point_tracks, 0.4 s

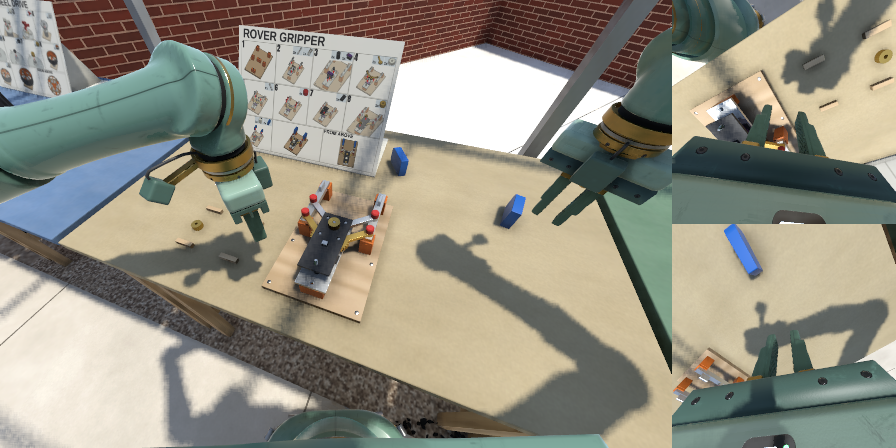R 333 -20 373, 0 62 78, 67 58 -46, 19. L -137 1 406, 0 63 78, -51 -67 54, 34. Base. Camera 431, 0 -62 -78
0: (623.3, 141.4, 0.279)
1: (537.3, 203.4, 0.382)
2: (564.5, 217.5, 0.364)
10: (228.9, 165.7, 0.312)
11: (248.5, 213.4, 0.420)
12: (259.0, 235.0, 0.391)
base: (0.000, 0.000, 0.000)

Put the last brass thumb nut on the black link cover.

0: (623.6, 141.5, 0.279)
1: (537.5, 203.4, 0.382)
2: (564.7, 217.5, 0.364)
10: (204.0, 165.0, 0.339)
11: (219.5, 214.4, 0.440)
12: (245.6, 224.6, 0.425)
